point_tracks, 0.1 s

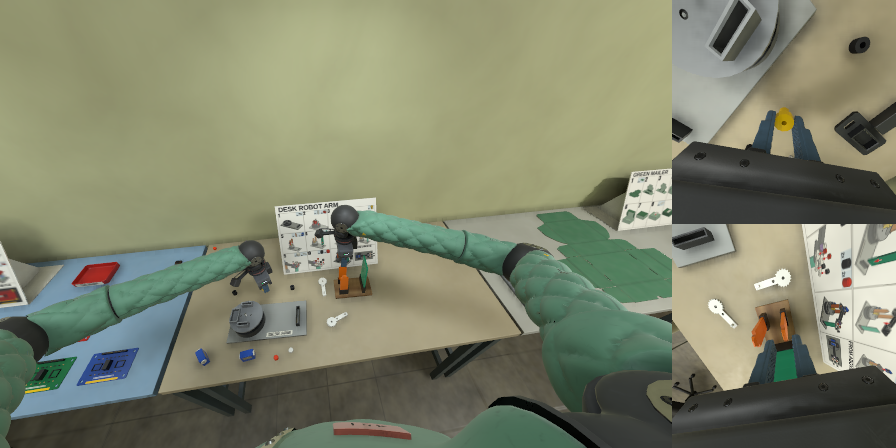R 27 135 841, 0 72 69, -10 -69 72, 24. L -283 248 894, 0 72 69, -58 -57 58, 24. Base. Camera 842, 0 -72 -69
0: (343.1, 237.4, 0.758)
1: (343.0, 264.1, 0.825)
2: (341.5, 254.7, 0.856)
10: (256.3, 267.9, 0.810)
11: (261.4, 281.5, 0.906)
12: (265.9, 289.6, 0.881)
base: (0.000, 0.000, 0.000)

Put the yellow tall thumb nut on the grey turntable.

0: (343.1, 237.4, 0.757)
1: (343.0, 264.1, 0.825)
2: (341.5, 254.7, 0.856)
10: (253.2, 263.2, 0.784)
11: (260.0, 280.0, 0.873)
12: (262.2, 283.6, 0.862)
